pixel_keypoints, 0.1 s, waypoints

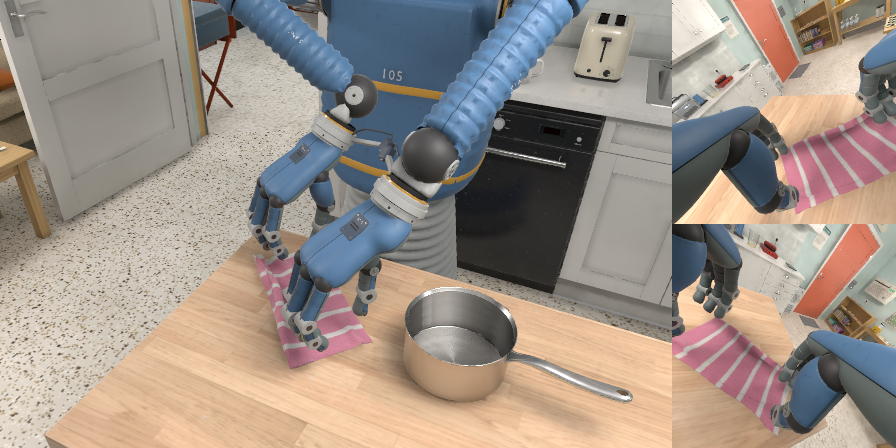R -79 35 1156, -1 82 57, -89 25 -38, 51, tips 27 36 198, 37 113 199, 7 113 199, -22 114 194. L -2 150 955, 0 82 57, 89 -25 37, 70, tips 26 -27 198, 37 -123 200, 7 -123 200, -22 -123 193. Camera 737, 1 -82 -57

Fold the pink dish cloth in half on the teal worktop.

R452447491467517491439529492t500501500i500500500m500500500r500500500 L485545489507619490462642489t500500500i500500500m500501500r500500500
